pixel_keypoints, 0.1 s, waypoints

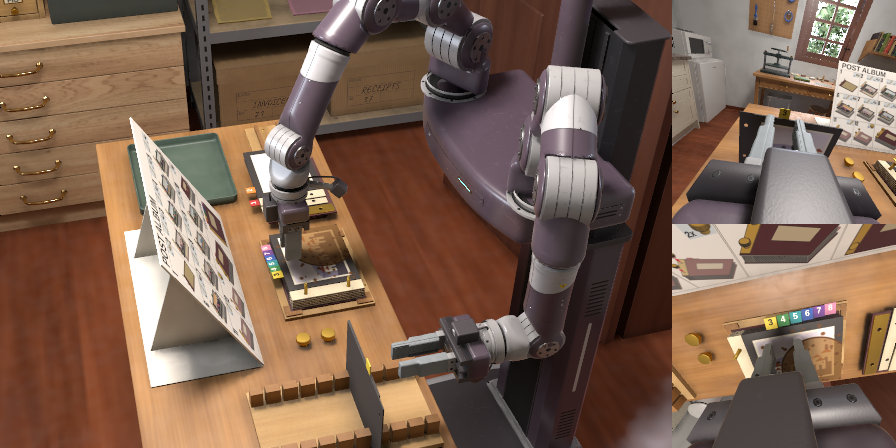R -83 42 1832, -1 77 64, -27 -62 74, 28. L 101 205 1514, -97 16 -20, -26 -62 74, 28. Base. Camera 2129, 2 -78 -63

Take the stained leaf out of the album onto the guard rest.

R453458498458547498452523498 L639677500 B501500501
